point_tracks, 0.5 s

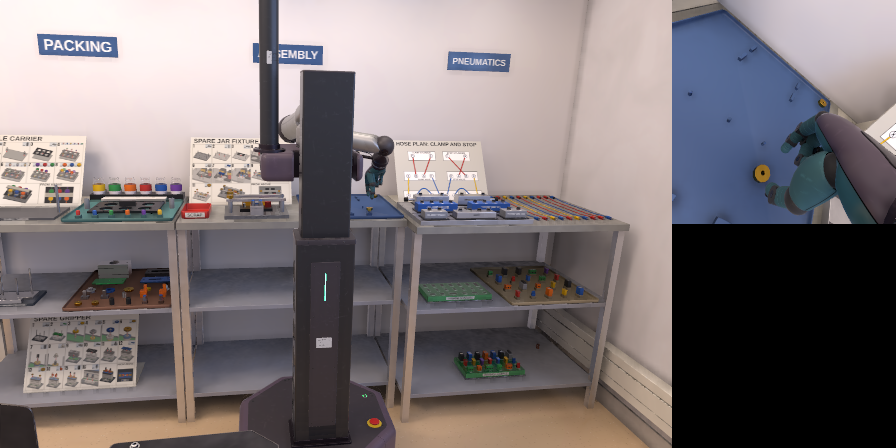R 138 -119 2052, -3 97 24, -18 -25 95, 26, tips 15 18 124, 15 75 125, 6 43 74, -10 40 66, -21 40 59. Base. Camera 472, 3 -97 -25
0: (370.6, 164.0, 2.022)
1: (370.5, 194.7, 2.030)
2: (367.7, 192.5, 2.074)
3: (0.015, 0.018, 0.124)
4: (0.015, 0.075, 0.125)
5: (0.006, 0.043, 0.074)
6: (-0.010, 0.040, 0.066)
7: (-0.021, 0.040, 0.059)
base: (0.000, 0.000, 0.000)

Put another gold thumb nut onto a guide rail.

0: (370.5, 164.9, 2.024)
1: (370.4, 195.6, 2.032)
2: (367.6, 193.4, 2.075)
5: (0.006, 0.044, 0.074)
